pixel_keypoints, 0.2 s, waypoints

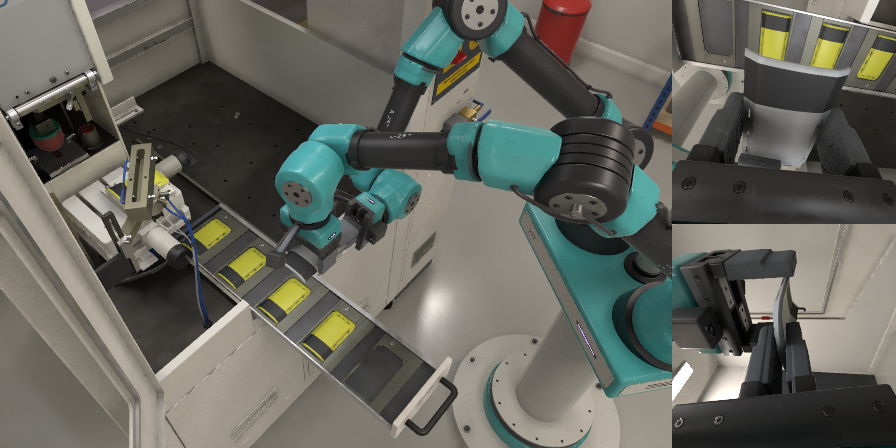R -1 31 997, -66 49 -58, -16 66 74, 8. L -44 49 976, -1 64 77, -75 -52 41, 65. Camera 1098, 0 -64 -77

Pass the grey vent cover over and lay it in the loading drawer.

R539477500501509491495537509 L473474500458522499491558501
